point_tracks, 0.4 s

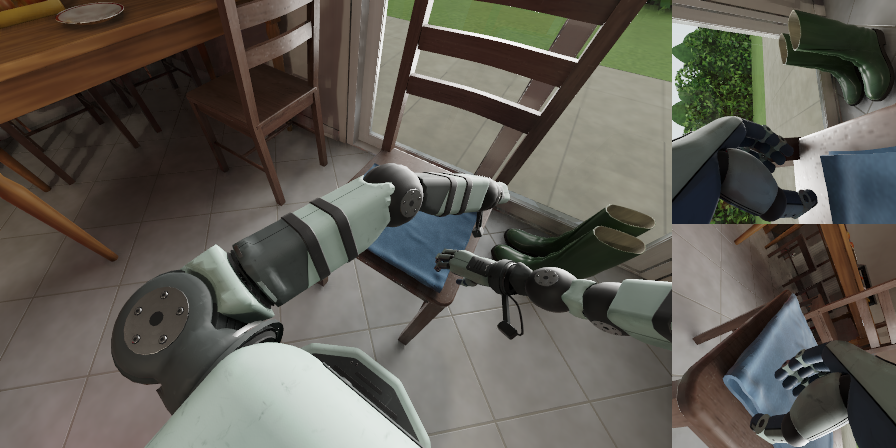R 264 116 593, 1 33 94, -79 -57 21, 39, tips 13 13 104, 17 65 106, 3 65 105, -11 65 102. L 410 -65 719, 1 3 100, -98 20 1, 39, tips 13 -14 105, 18 -65 105, 4 -65 105, -11 -65 102. Camera 1050, 0 -57 -82
0: (475.2, 264.0, 0.480)
1: (460.3, 281.2, 0.587)
2: (437.6, 265.4, 0.599)
3: (0.013, 0.013, 0.104)
4: (0.017, 0.065, 0.106)
5: (0.003, 0.065, 0.105)
6: (-0.011, 0.065, 0.102)
10: (509.3, 193.8, 0.599)
11: (470.5, 202.1, 0.719)
12: (491.0, 197.9, 0.719)
13: (0.013, -0.014, 0.105)
14: (0.018, -0.065, 0.105)
15: (0.004, -0.065, 0.105)
16: (-0.011, -0.065, 0.102)

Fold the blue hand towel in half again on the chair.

0: (480.3, 259.3, 0.471)
1: (461.5, 278.6, 0.578)
2: (439.0, 262.5, 0.589)
4: (0.017, 0.066, 0.105)
5: (0.003, 0.066, 0.105)
10: (506.5, 192.8, 0.583)
11: (470.7, 197.8, 0.706)
12: (493.5, 199.4, 0.699)
13: (0.013, -0.013, 0.105)
